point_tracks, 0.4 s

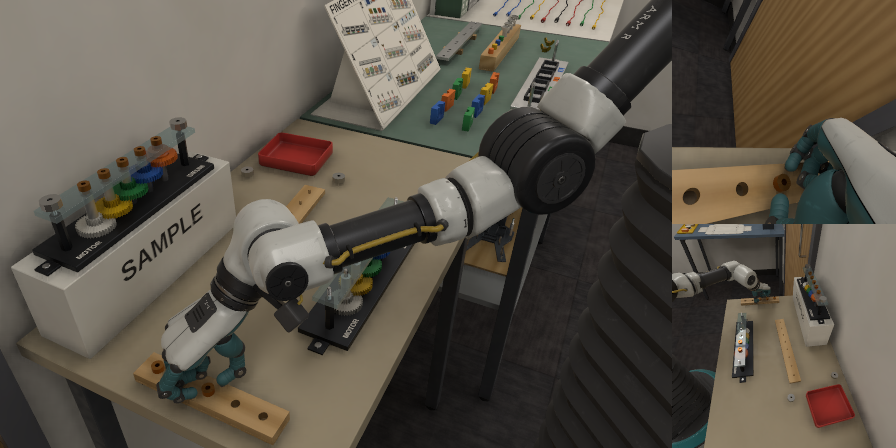R -161 210 715, 0 80 60, -88 29 -38, 13, tips 17 27 106, 17 67 108, 7 43 74, -10 40 66, -22 39 60. Base. Camera 608, 0 -81 -59
0: (192.3, 323.2, 0.643)
1: (219.7, 384.4, 0.722)
2: (194.2, 395.1, 0.709)
3: (0.017, 0.027, 0.106)
4: (0.017, 0.067, 0.108)
5: (0.007, 0.043, 0.074)
6: (-0.010, 0.040, 0.066)
7: (-0.022, 0.039, 0.060)
base: (0.000, 0.000, 0.000)

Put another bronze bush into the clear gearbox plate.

0: (192.3, 326.0, 0.645)
1: (219.7, 386.7, 0.723)
2: (194.0, 397.5, 0.710)
5: (0.007, 0.043, 0.073)
7: (-0.021, 0.039, 0.059)
